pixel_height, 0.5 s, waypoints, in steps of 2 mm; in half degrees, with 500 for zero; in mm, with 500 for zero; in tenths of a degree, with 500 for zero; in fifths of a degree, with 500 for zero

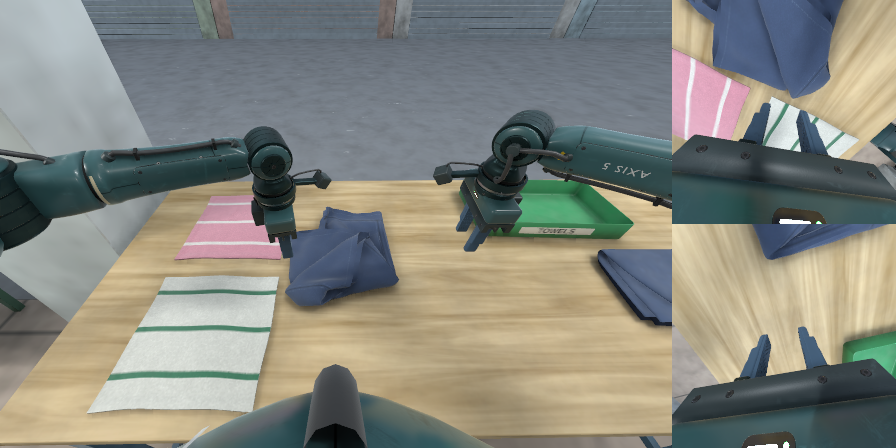R 255 366 372, 0 100 10, 0 -10 100, 40. L -101 393 377, 0 100 9, 22 9 -97, 38. Base. Head 0 42. Camera 1348, 0 67 74, 100 0 0

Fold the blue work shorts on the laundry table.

R466235491 L331279453561523508497 B500500500
